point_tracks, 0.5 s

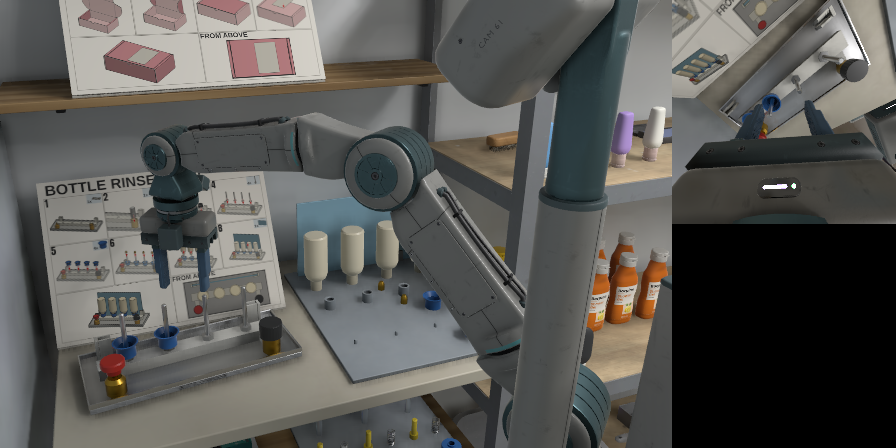R -251 95 1047, 0 92 39, 99 6 -15, 58. Base. Camera 633, 0 -93 -38
0: (176.5, 213.0, 1.000)
1: (161.1, 278.6, 1.053)
2: (206.1, 282.2, 1.041)
base: (0.000, 0.000, 0.000)

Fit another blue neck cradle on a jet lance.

0: (256.7, 199.8, 1.037)
1: (238.0, 263.8, 1.089)
2: (282.3, 267.2, 1.077)
